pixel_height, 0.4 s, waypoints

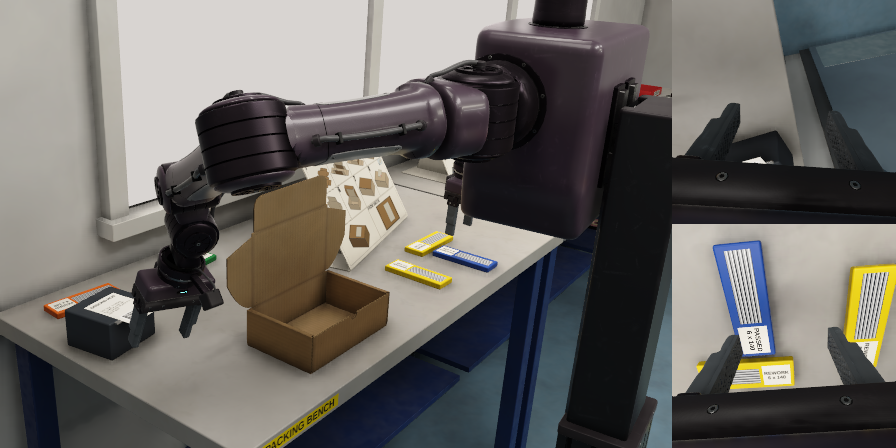R 317 629 1670, -5 100 4, -61 0 -80, 76. L -251 600 1057, -29 94 18, -78 -12 -62, 76. Base. Camera 737, 2 36 93, 100 -4 0

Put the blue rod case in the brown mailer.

R468219109496500495500 L104317161486524482500 B500500500
